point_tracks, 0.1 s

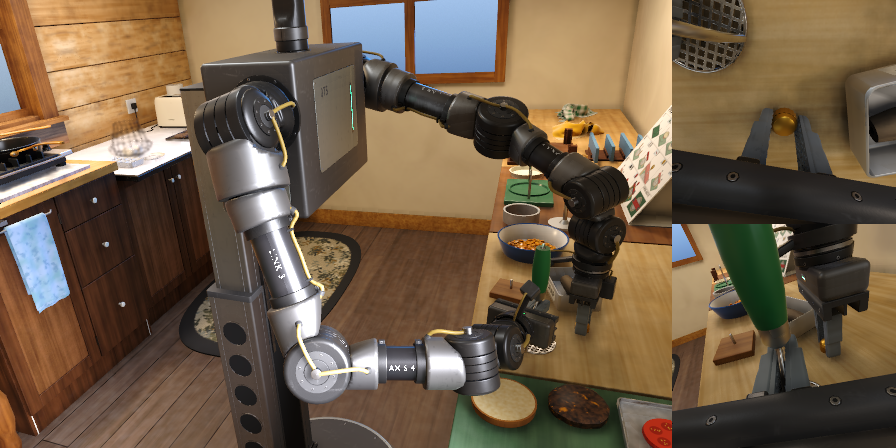R 396 157 983, 66 -21 73, 75 21 -62, 5. L 496 202 1021, 7 92 39, 56 -36 74, 25. Base. Camera 632, -7 -92 -39
0: (515.0, 326.3, 0.895)
1: (533.3, 302.3, 0.990)
2: (546.4, 306.3, 0.975)
10: (589.5, 270.7, 0.974)
11: (584.1, 317.8, 1.038)
12: (579.6, 329.1, 1.005)
base: (0.000, 0.000, 0.000)

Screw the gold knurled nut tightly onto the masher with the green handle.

0: (515.0, 326.2, 0.896)
1: (534.6, 302.6, 0.989)
2: (545.0, 305.8, 0.976)
10: (590.0, 266.7, 0.971)
11: (584.3, 315.3, 1.031)
12: (580.7, 324.1, 1.005)
